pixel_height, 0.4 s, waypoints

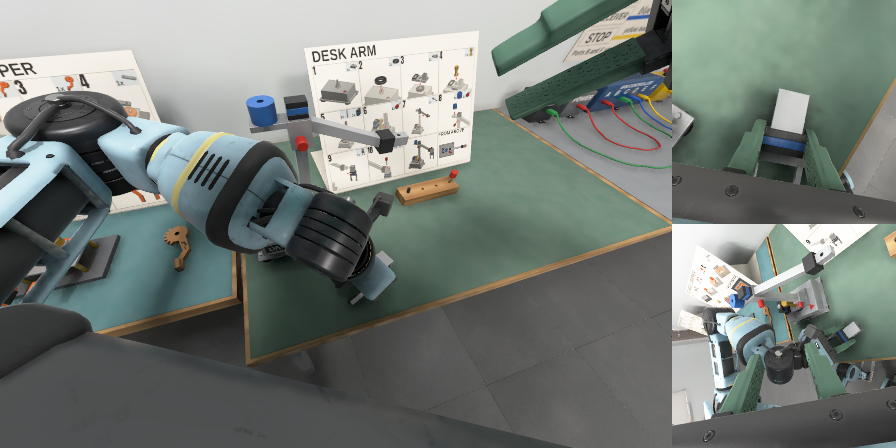R 147 70 202, -72 66 23, 69 70 18, 46. L 62 378 186, 33 91 26, 62 0 -78, 40. Base. Head 11 52. Camera 398, 0 79 62, 100 0 0

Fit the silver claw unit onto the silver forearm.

L369270020500501500460 B500500500 E499500
